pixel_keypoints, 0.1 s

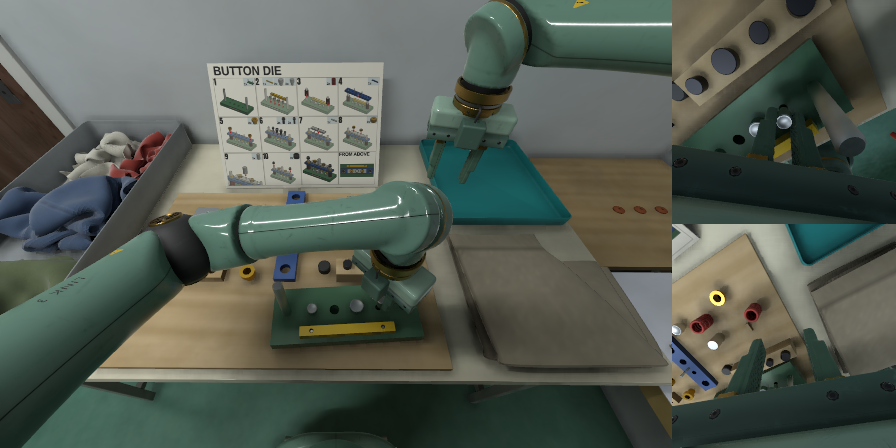R 199 -91 467, 0 64 77, 97 20 -17, 44. L 79 126 449, 0 64 77, 67 57 -47, 16. Base. Head 0 50. Camera 499, 0 -64 -77

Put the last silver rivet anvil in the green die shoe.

R637323500 L556556513549617519540604502 E500500
